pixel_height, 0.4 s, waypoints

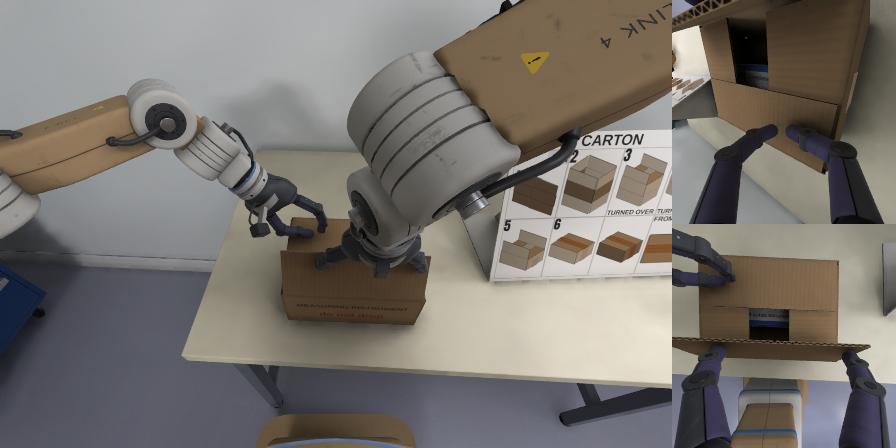R 54 393 247, 1 95 31, 100 0 -4, 126, tips 0 -76 145, 0 77 145. L -44 447 360, 57 82 4, -82 57 -4, 8, tips 0 10 143, 0 -15 146. Base. Head 0 50. Camera 567, 0 76 64, 100 0 0

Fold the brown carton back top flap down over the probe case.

R368262143500500500497t500501501i500498501 L312233107500500501537t500536508i500500500
